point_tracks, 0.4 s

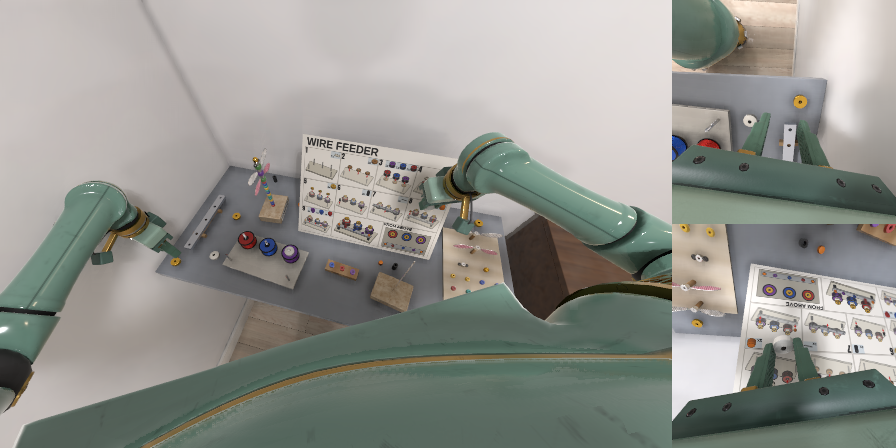R 232 -49 552, -4 21 98, -99 11 -7, 26. L -451 69 602, 0 53 85, -91 -36 22, 38. Base. Head -15 58. Camera 641, 0 -53 -85
0: (457.2, 184.5, 0.435)
1: (438.2, 202.1, 0.554)
2: (420.3, 204.1, 0.550)
10: (133.6, 225.4, 0.501)
11: (159.5, 244.6, 0.609)
12: (175.6, 252.8, 0.596)
base: (0.000, 0.000, 0.000)
head: (-0.262, 1.012)

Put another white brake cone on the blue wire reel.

0: (406.3, 186.3, 0.425)
1: (396.5, 204.3, 0.543)
2: (381.8, 205.3, 0.541)
10: (133.5, 225.5, 0.501)
11: (159.4, 244.6, 0.609)
12: (175.5, 252.9, 0.596)
head: (-0.261, 1.012)
